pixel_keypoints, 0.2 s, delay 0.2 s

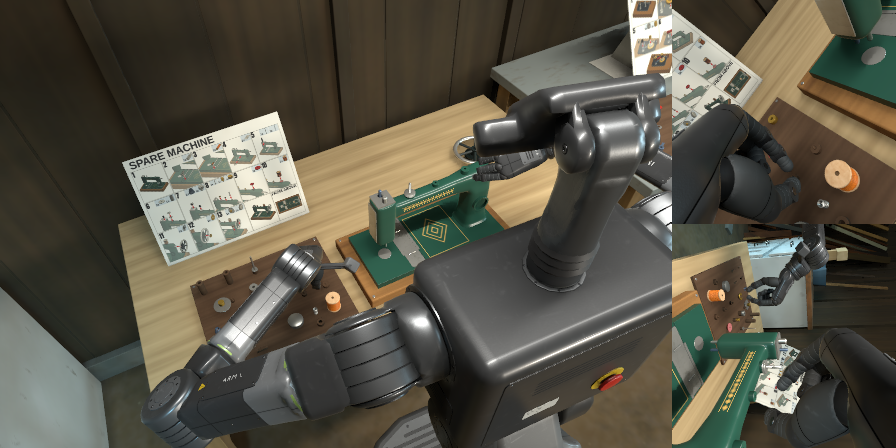R 321 -110 1072, -48 11 87, -79 37 -48, 10, tips 15 29 124, 15 64 125, 6 43 75, -10 40 66, -22 39 59. L -43 130 1120, 8 66 75, 1 75 -66, 0, tips 15 -36 123, 16 -58 123, 6 -43 73, -10 -40 65, -21 -39 58. Base. Camera 1036, -8 -66 -75

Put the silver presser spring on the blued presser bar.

R690406500650420502639428499t500500500i499501501m500500500r500500499l500500500 L471562529477615524477599529t500506502i499494502m500500501r500500501l500500502 B500500500
